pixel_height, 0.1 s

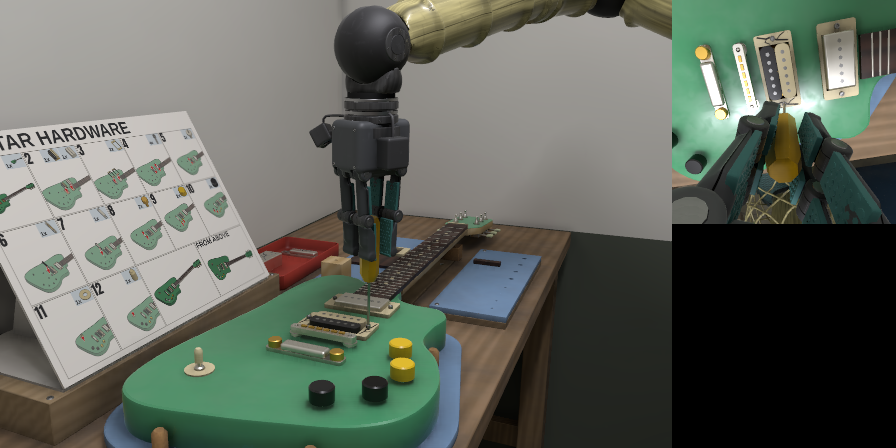R 41 212 769, 0 100 0, 79 0 61, 20. Base. Camera 379, 0 24 97, 100 0 0

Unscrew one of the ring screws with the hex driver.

R369240167500448500480 B500500500
